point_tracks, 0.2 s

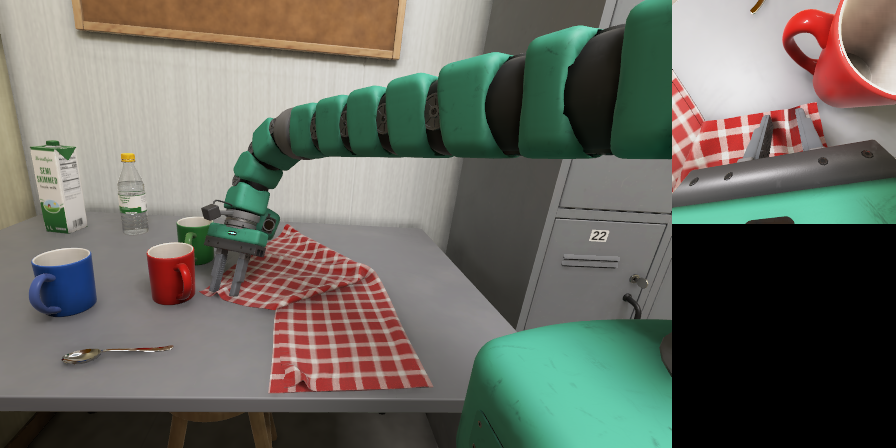R -218 125 683, -20 97 -16, -96 -16 24, 33. Camera 362, 8 -95 -31
0: (238.8, 227.6, 0.702)
1: (236.0, 289.6, 0.676)
2: (212.2, 284.2, 0.689)

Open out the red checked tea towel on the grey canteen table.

0: (239.1, 229.4, 0.702)
1: (234.4, 291.1, 0.678)
2: (213.7, 286.1, 0.688)
